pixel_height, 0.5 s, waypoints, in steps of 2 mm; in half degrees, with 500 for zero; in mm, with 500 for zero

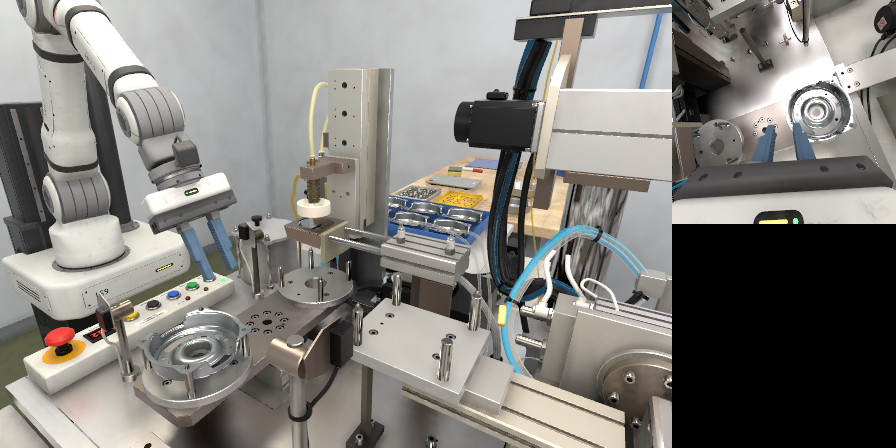R -167 243 496, 38 89 -24, -74 13 -66, 24. Camera 1316, 0 34 94, 100 0 0

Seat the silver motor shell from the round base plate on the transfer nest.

R229317502478486500500
